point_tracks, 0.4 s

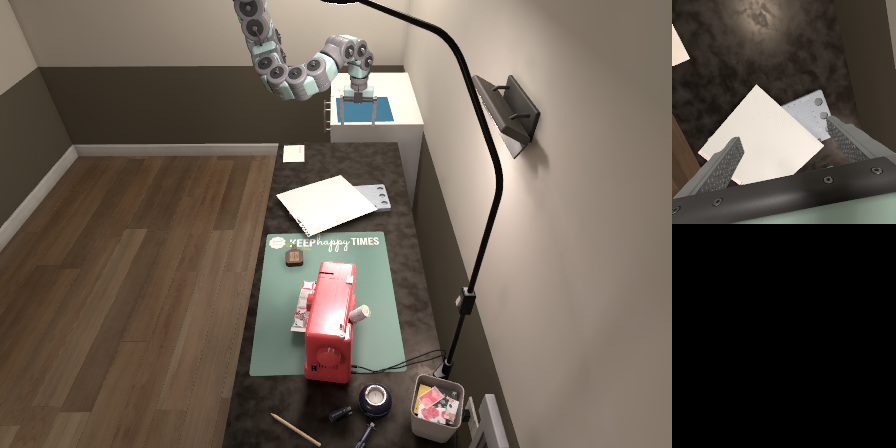R 87 -405 1767, 0 76 65, 100 5 -7, 110. Base. Camera 1148, 0 -76 -65
0: (357.7, 92.4, 1.689)
1: (340.6, 120.5, 1.772)
2: (373.2, 121.7, 1.763)
base: (0.000, 0.000, 0.000)

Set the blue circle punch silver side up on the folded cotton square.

0: (357.7, 92.5, 1.689)
1: (340.6, 120.5, 1.772)
2: (373.3, 121.8, 1.763)
base: (0.000, -0.034, 0.000)
